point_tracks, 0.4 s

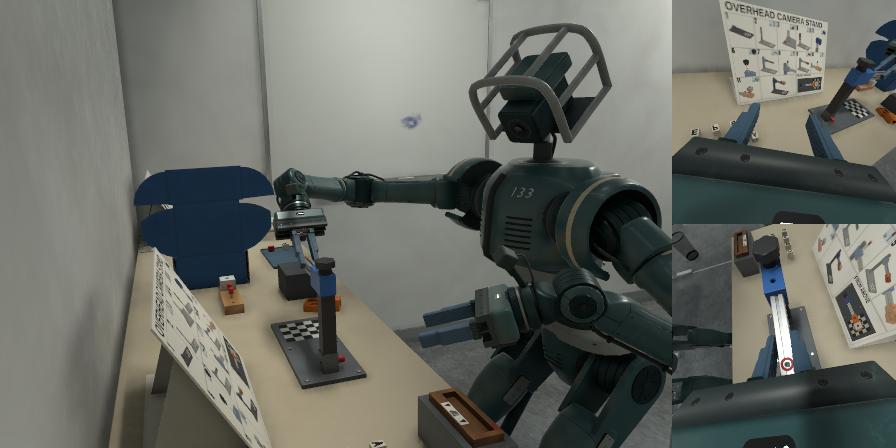R -58 78 1162, 23 81 -53, -96 9 -28, 19. L 139 155 809, -91 28 29, 24 -21 95, 65. Base. Camera 526, -3 -98 -22
0: (296.6, 214.3, 1.226)
1: (316.7, 258.8, 1.167)
2: (298.8, 260.8, 1.156)
10: (511.4, 309.0, 0.774)
11: (431.5, 317.0, 0.850)
12: (427.2, 339.8, 0.769)
base: (0.000, 0.000, 0.000)

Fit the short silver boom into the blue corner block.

0: (297.0, 214.9, 1.224)
1: (321.1, 259.0, 1.167)
2: (295.0, 262.1, 1.152)
10: (511.6, 309.5, 0.774)
11: (431.6, 317.4, 0.850)
12: (427.3, 340.3, 0.769)
base: (0.000, 0.000, 0.001)
